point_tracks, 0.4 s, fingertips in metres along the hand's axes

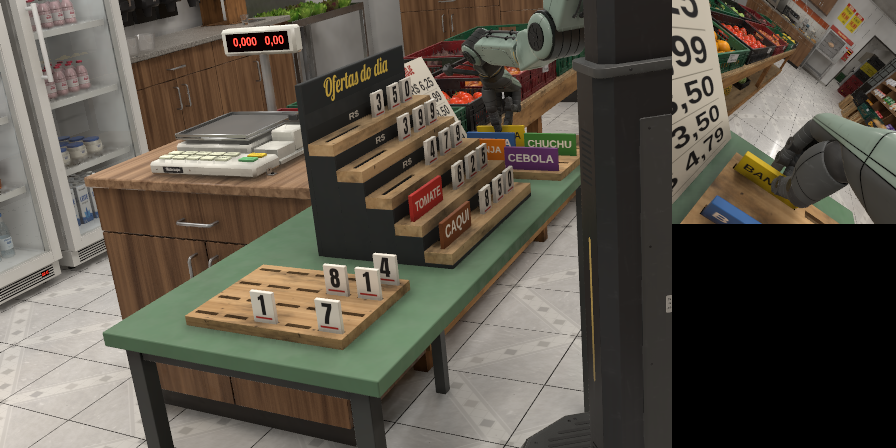R 428 -257 2267, 14 93 34, 54 -36 76, 3, tips 20 44 149, 31 65 151, 8 66 149, -13 49 72. Base. Camera 1391, -13 -94 -32
0: (495.5, 78.9, 2.225)
1: (497.4, 125.5, 2.258)
2: (500.9, 123.0, 2.275)
3 thumb: (0.020, 0.044, 0.149)
4 index: (0.031, 0.065, 0.151)
5 middle: (0.008, 0.066, 0.149)
6 ring: (-0.013, 0.049, 0.072)
base: (0.000, 0.000, 0.000)

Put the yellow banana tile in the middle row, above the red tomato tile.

0: (495.0, 72.5, 2.220)
1: (497.2, 119.2, 2.253)
2: (500.2, 117.1, 2.268)
3 thumb: (0.021, 0.060, 0.144)
4 index: (0.029, 0.055, 0.147)
5 middle: (0.007, 0.060, 0.147)
6 ring: (-0.013, 0.050, 0.068)
